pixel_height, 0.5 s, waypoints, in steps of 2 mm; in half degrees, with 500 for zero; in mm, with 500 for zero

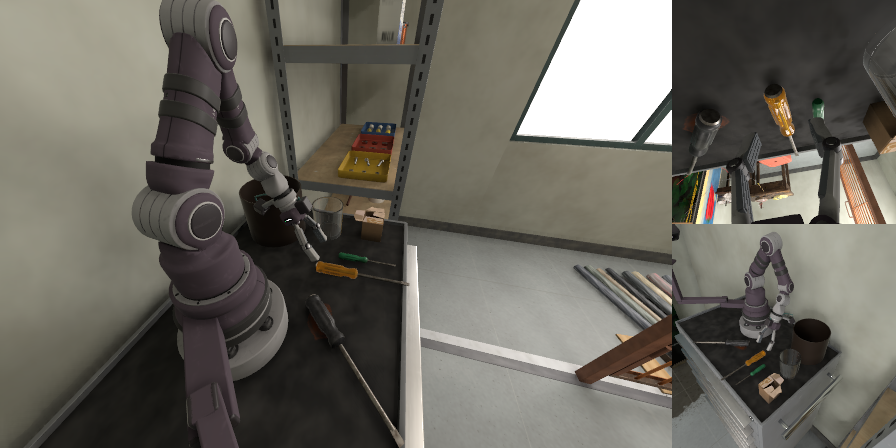R -40 326 348, 47 87 -12, 22 2 98, 49. Camera 1360, 0 61 79, 100 0 0

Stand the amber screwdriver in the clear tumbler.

R318250510501504494500
